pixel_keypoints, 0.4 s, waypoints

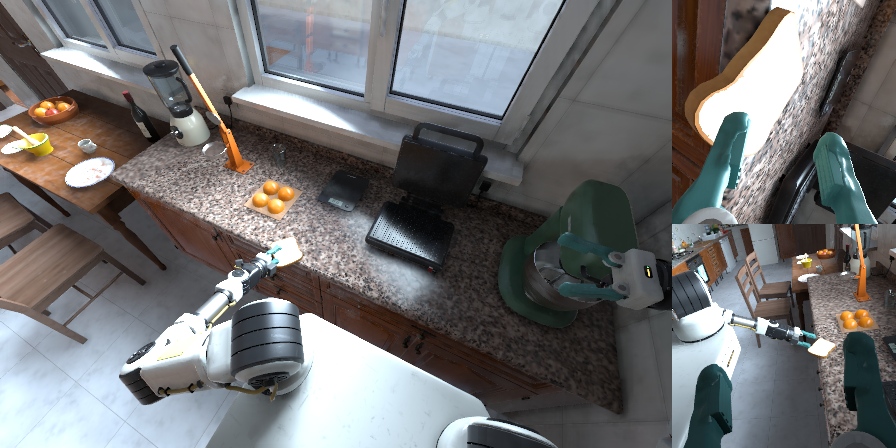R 352 60 412, -91 -23 33, 38 -79 48, 72. L -214 112 977, 39 -33 86, 22 -87 -43, 42. Camera 904, 0 -60 -80

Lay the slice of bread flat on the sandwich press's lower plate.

R836595501 L414586503437547495436567500
